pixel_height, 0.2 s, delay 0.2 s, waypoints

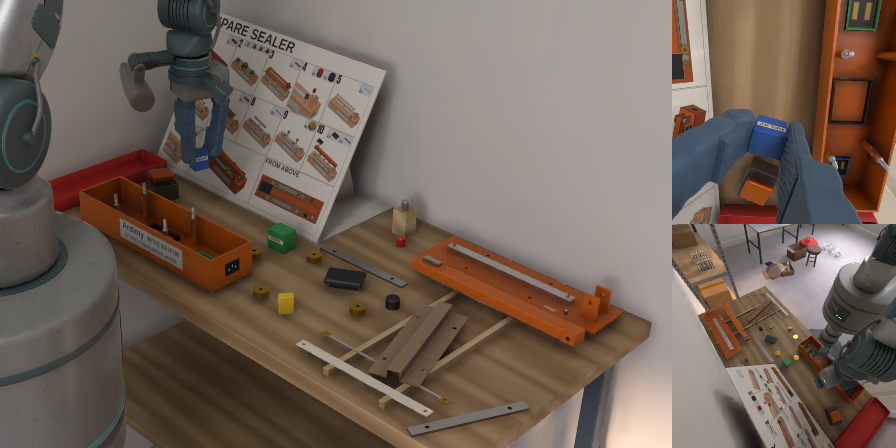R -205 766 1661, 0 100 0, -84 0 -55, 24. Base. Camera 895, 2 47 88, 100 -4 0

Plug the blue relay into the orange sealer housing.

R182152131500517500476 B499499500
